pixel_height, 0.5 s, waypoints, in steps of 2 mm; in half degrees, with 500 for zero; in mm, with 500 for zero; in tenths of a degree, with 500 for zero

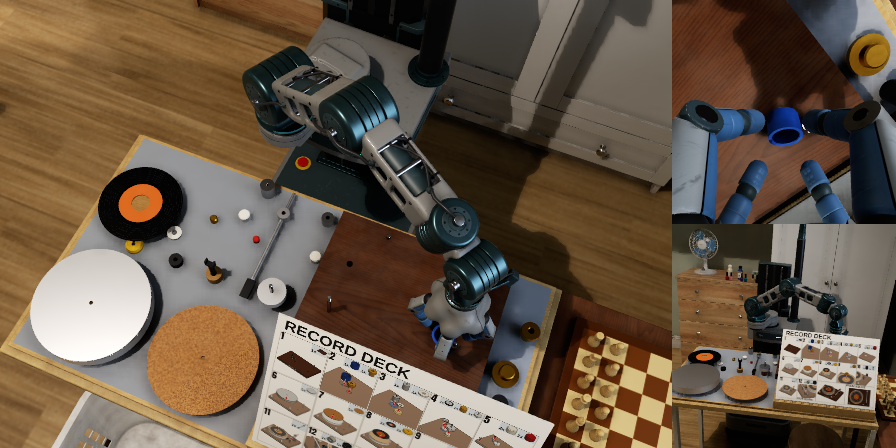R 215 1184 392, 0 100 0, -34 0 -94, 56, tips 0 -38 157, 37 0 157, 0 37 157, -37 0 157. Base. Camera 2053, 1 89 45, 100 -1 0

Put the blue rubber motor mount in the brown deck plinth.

R445332418t500500500i500500500m500500500r499500500
